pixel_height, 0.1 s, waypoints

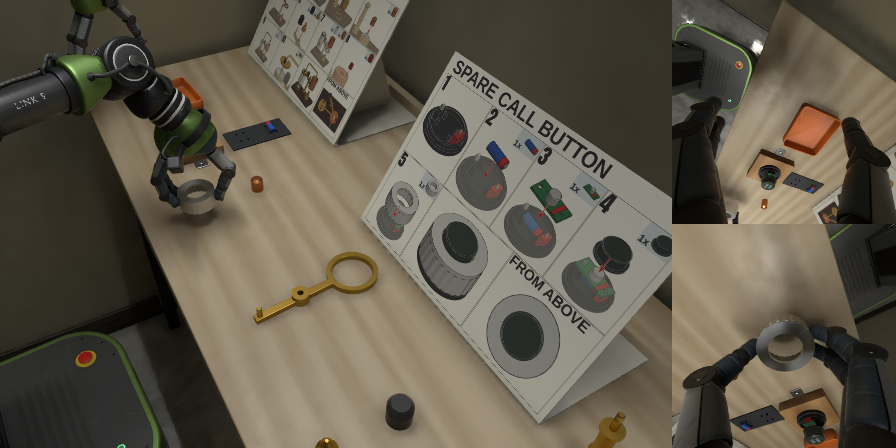R -220 632 747, 0 100 1, -100 0 -7, 51, tips 0 -34 145, 12 34 146, -12 34 147. L -437 565 1092, 0 100 0, 61 0 79, 126, tips 0 75 145, 12 -74 147, -12 -74 147. Base. Camera 683, 0 68 73, 100 0 0

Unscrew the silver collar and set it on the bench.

R198203035499503500485t500523494i500482496m500482496 L109051117500498500500 B500500500
